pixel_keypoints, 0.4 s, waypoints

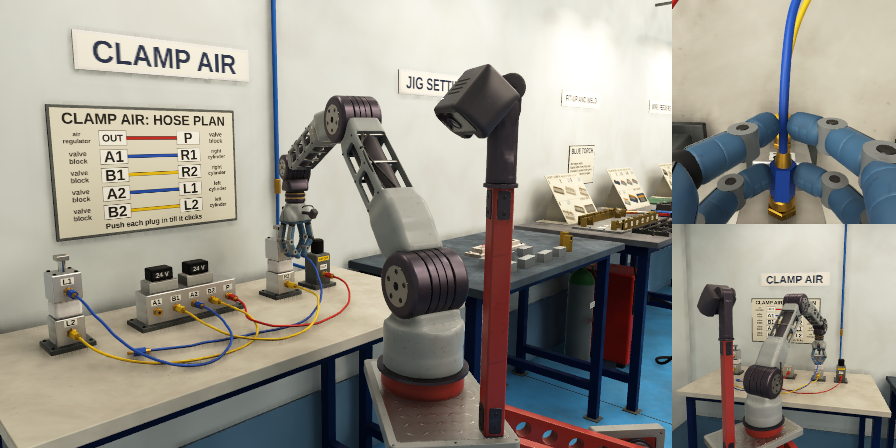R -117 85 1622, 1 99 14, -69 11 -71, 3, tips 19 -10 146, 18 10 146, -18 13 145, -18 -15 145. Base. Camera 474, -1 -99 -15

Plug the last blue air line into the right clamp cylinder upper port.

R459481500468538508452543491t500481501i500519501m500515502r500487502 B500500500
